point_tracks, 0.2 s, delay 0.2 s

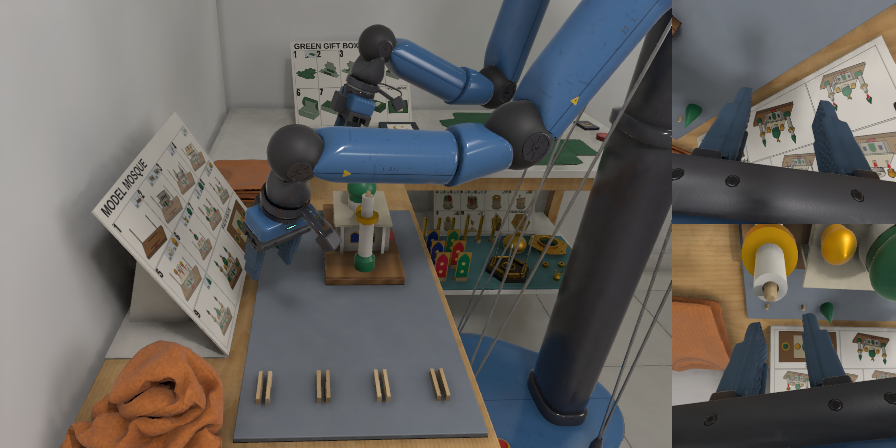R 4 -161 1040, -34 86 39, 30 49 -82, 33. L -107 60 780, -25 68 69, -74 33 -59, 54. Base. Camera 574, 2 -86 -51
0: (357.2, 94.3, 0.994)
1: (333.3, 143.5, 1.062)
2: (340.8, 152.5, 1.019)
10: (281.3, 208.5, 0.697)
11: (248.9, 269.6, 0.758)
12: (286.9, 252.2, 0.802)
base: (0.000, 0.000, 0.000)

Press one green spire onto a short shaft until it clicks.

0: (332.1, 113.2, 1.018)
1: (308.0, 160.9, 1.082)
2: (321.3, 171.8, 1.033)
10: (281.1, 208.8, 0.697)
11: (248.7, 269.9, 0.758)
12: (286.7, 252.4, 0.802)
